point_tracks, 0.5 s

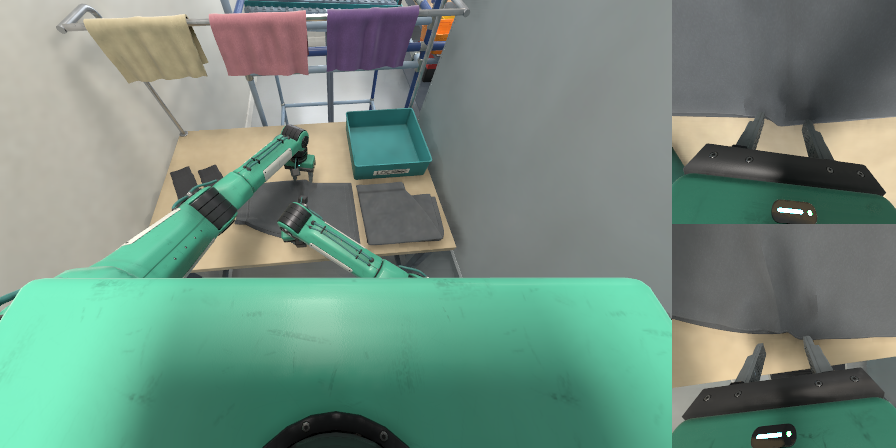R -112 58 792, -2 34 94, 100 -8 4, 56. L -136 -187 923, 0 47 89, -99 -14 7, 56. Base. Head 0 62. Camera 765, 0 -47 -88
0: (298.6, 228.9, 0.679)
1: (292.5, 240.4, 0.791)
2: (314.1, 238.6, 0.794)
10: (297.7, 156.5, 0.816)
11: (293.0, 176.5, 0.925)
12: (311.0, 178.9, 0.920)
base: (0.000, 0.000, 0.000)
head: (-0.001, 1.082)

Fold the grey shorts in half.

0: (299.7, 231.9, 0.695)
1: (293.5, 242.7, 0.806)
2: (314.7, 241.0, 0.809)
10: (298.2, 158.2, 0.826)
11: (293.4, 177.8, 0.935)
12: (311.2, 180.2, 0.929)
head: (-0.002, 1.082)
